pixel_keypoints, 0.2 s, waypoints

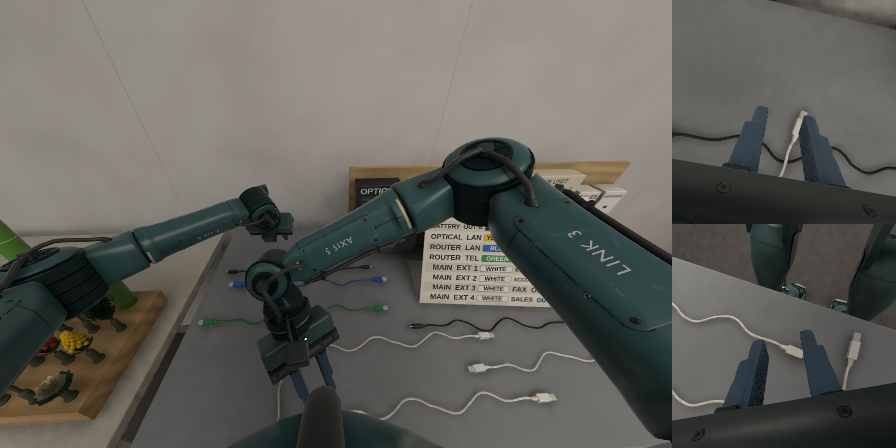R -28 268 359, 31 94 17, -82 35 -46, 30. L -172 36 675, -1 37 93, 100 -1 1, 30. Base. Camera 1333, 0 -80 -60

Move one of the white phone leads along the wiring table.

R451651530484738508455762525 L437500516455522513438522513 B500500500
